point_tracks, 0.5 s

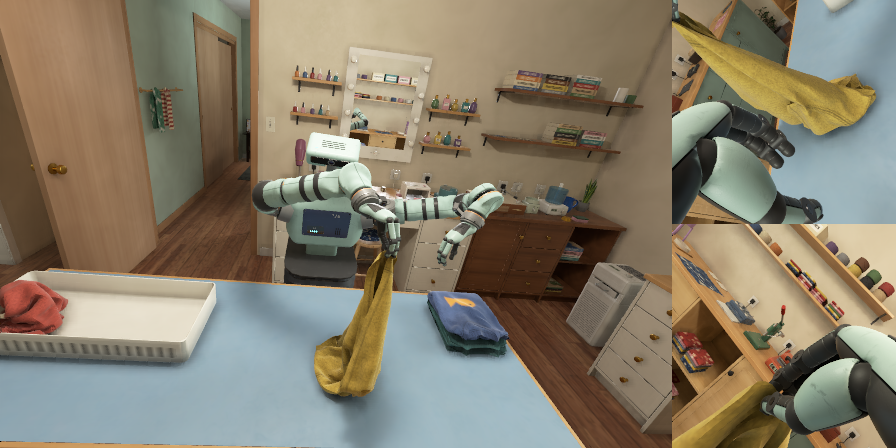R 113 60 640, 10 99 -6, 42 -9 -90, 0, tips 14 36 103, 18 47 106, 4 43 104. L 324 101 881, -12 91 40, 76 -18 62, 39, tips 13 -14 105, 18 -66 105, 3 -65 105. Base. Camera 1514, 11 -91 -41
0: (382.0, 195.5, 0.647)
1: (385.6, 251.5, 0.649)
2: (391.0, 251.4, 0.631)
3: (0.014, 0.036, 0.103)
4: (0.018, 0.047, 0.106)
5: (0.004, 0.043, 0.104)
10: (457.5, 220.2, 0.833)
11: (451.4, 255.2, 0.900)
12: (440.5, 260.2, 0.863)
13: (0.013, -0.014, 0.105)
14: (0.018, -0.066, 0.105)
15: (0.003, -0.065, 0.105)
base: (0.000, 0.000, 0.000)

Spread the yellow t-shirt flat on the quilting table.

0: (371.9, 172.3, 0.651)
1: (381.0, 227.3, 0.654)
2: (387.3, 225.9, 0.637)
3: (0.019, 0.071, 0.080)
4: (0.016, 0.020, 0.089)
5: (0.004, 0.032, 0.098)
10: (457.4, 220.1, 0.833)
11: (451.3, 255.1, 0.900)
12: (440.4, 260.2, 0.863)
13: (0.013, -0.013, 0.105)
